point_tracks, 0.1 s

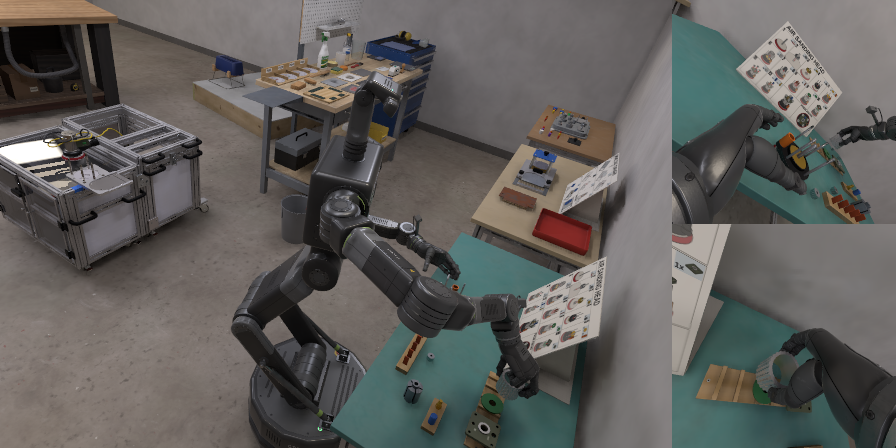R 462 413 1136, -13 82 56, 67 49 -55, 53, tips 15 12 124, 24 80 125, 6 80 125, -10 43 56, -22 42 51. L 370 164 1521, -3 64 -77, -99 -13 -7, 96, tips 15 12 123, 21 -106 124, 4 -106 125, -13 -107 122, -28 -104 102. Base. Camera 1840, 14 -81 -56
0: (528.9, 350.9, 1.069)
1: (499.0, 371.4, 1.156)
2: (523.9, 390.5, 1.116)
3: (0.015, 0.012, 0.124)
4: (0.024, 0.080, 0.125)
5: (0.006, 0.080, 0.125)
6: (-0.010, 0.043, 0.056)
7: (-0.022, 0.042, 0.051)
10: (435.3, 246.5, 1.613)
11: (424.2, 267.8, 1.517)
12: (456.5, 271.7, 1.525)
13: (0.015, 0.012, 0.123)
14: (0.021, -0.106, 0.124)
15: (0.004, -0.106, 0.125)
16: (-0.013, -0.107, 0.122)
17: (-0.028, -0.104, 0.102)
base: (0.000, 0.000, 0.000)

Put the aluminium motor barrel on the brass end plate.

0: (518.0, 326.2, 1.109)
1: (491.9, 349.2, 1.192)
2: (510.6, 363.5, 1.160)
3: (0.016, 0.030, 0.121)
4: (0.023, 0.071, 0.124)
5: (0.006, 0.070, 0.123)
6: (-0.011, 0.043, 0.056)
7: (-0.021, 0.041, 0.051)
10: (435.3, 246.5, 1.613)
11: (424.2, 267.8, 1.517)
12: (456.4, 271.7, 1.525)
